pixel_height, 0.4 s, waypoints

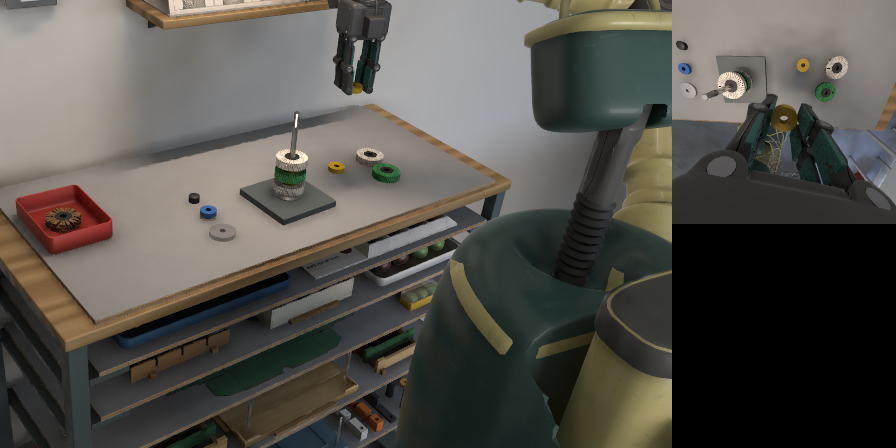R 99 519 1358, 0 100 0, 89 0 45, 29. Camera 756, 7 52 85, 99 -12 0

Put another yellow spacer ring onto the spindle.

R299089233500500500496
